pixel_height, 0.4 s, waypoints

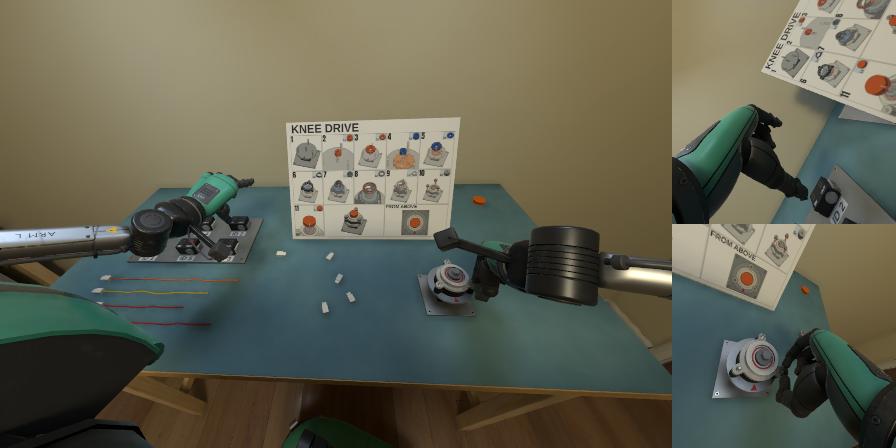R 247 384 234, 0 100 -1, 46 0 89, 3, tips 13 33 107, 18 58 109, 6 44 66, -10 41 58, -21 40 53. L -254 320 450, -7 70 71, -51 59 -63, 69, tips 15 12 123, 15 -101 125, 7 -43 75, -10 -40 66, -21 -39 60. Base. Head 22 36. Camera 451, -3 68 74, 100 5 0

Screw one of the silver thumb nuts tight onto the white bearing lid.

R475285066499546499497t508523484i506477482m500501497r499501499l500501499 L239198132500500500501t500500500i500496499m500500500r500500499l500500500 B500500500
